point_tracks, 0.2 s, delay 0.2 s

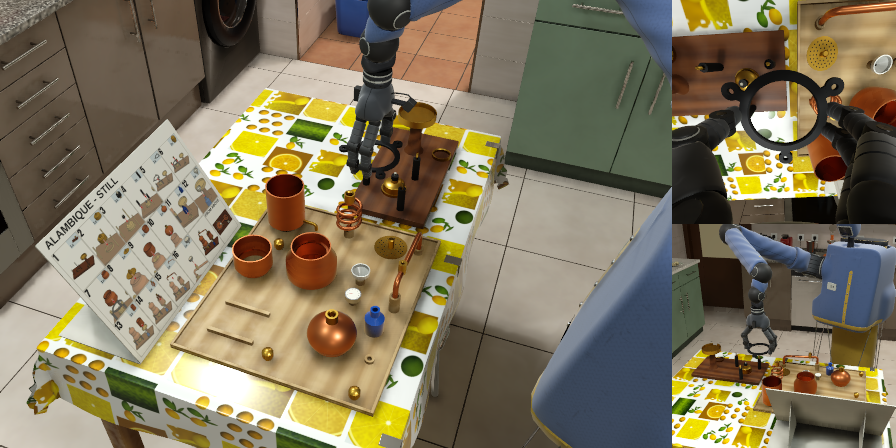R 83 -159 1456, -1 74 67, -46 59 -66, 107, tips 0 -67 177, 15 63 178, -15 62 178. Base. Camera 1046, 0 -74 -67
0: (374.9, 104.8, 1.376)
1: (384.1, 137.0, 1.498)
2: (359.9, 166.5, 1.415)
3: (0.000, -0.067, 0.177)
4: (0.015, 0.063, 0.178)
5: (-0.015, 0.062, 0.178)
base: (0.000, 0.000, 0.000)

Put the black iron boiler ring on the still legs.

0: (394.5, 92.7, 1.417)
1: (400.9, 126.4, 1.534)
2: (381.0, 151.3, 1.461)
3: (0.000, -0.044, 0.177)
4: (0.015, 0.045, 0.178)
5: (-0.015, 0.046, 0.178)
